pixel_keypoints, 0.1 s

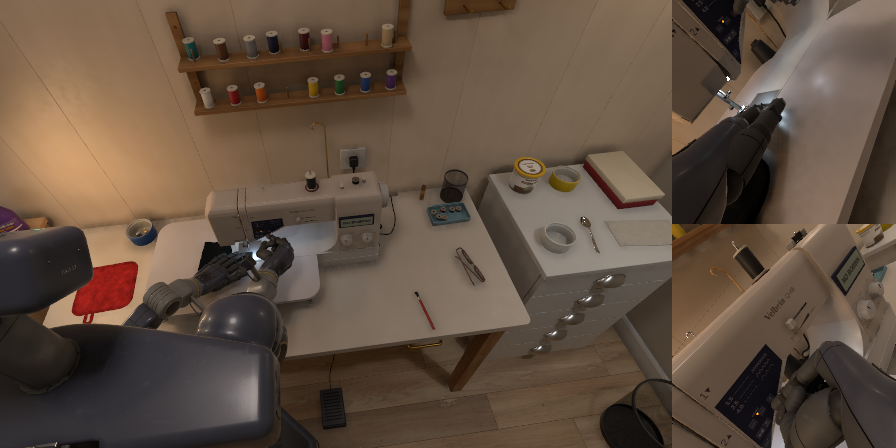R -187 39 1043, -46 -49 74, 88 -39 28, 0, tips 21 44 80, 17 47 124, 6 43 75, -10 40 66, -23 39 60. L -324 191 1114, 11 45 89, -51 79 -34, 29, tips 56 -104 74, 27 -142 98, 6 -153 102, -18 -145 98, -40 -122 86. Base. Camera 1749, -4 -64 -77

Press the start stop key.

R448554501429521501436517501t500500500i500501501m500500501r500500500l500500500 L378576512388606509396591507t500500500i499501501m498510510r500501501l500501501 B500500500
